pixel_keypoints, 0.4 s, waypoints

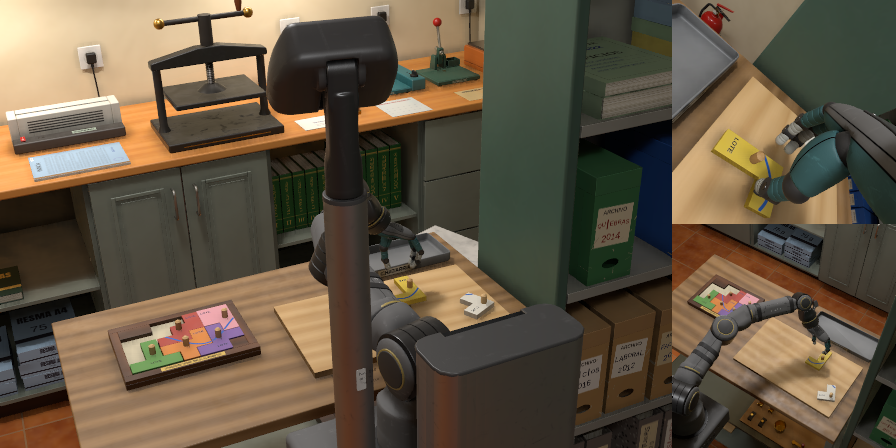R 140 85 1895, 5 90 44, 98 -13 17, 41, tips 13 13 105, 18 66 106, 3 66 106. Base. Camera 1851, -5 -90 -44

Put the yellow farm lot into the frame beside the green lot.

R572490506557565507587561505t500501500i500499500m500499500
